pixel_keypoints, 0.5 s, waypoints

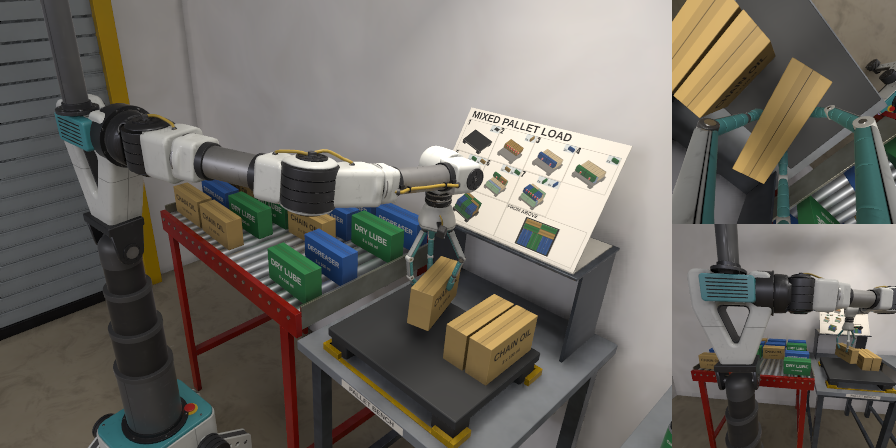R 233 135 1288, 1 90 43, -84 -22 49, 76, tips 0 -42 203, 40 21 199, -40 21 200. Base. Camera 1674, 0 -89 -46

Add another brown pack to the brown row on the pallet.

R615532493624608490597588497t500515498i497490499m503491499
